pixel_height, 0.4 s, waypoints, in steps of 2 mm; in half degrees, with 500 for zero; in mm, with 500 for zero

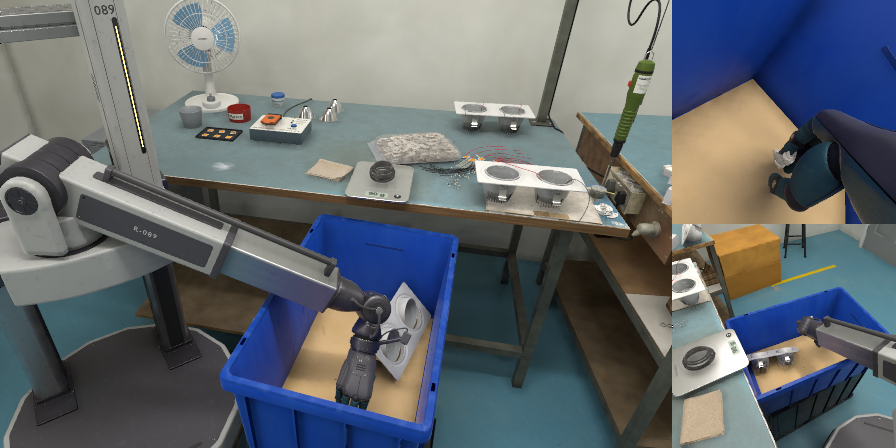R 57 914 665, -11 99 1, -20 -1 -98, 10, tips 15 35 122, 21 61 122, 4 59 122, -13 61 119, -28 62 108. Camera 1387, 0 54 84, 100 -1 0

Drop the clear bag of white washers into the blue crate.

R352411238499500508498t500500500i498485495m503511504l500500500
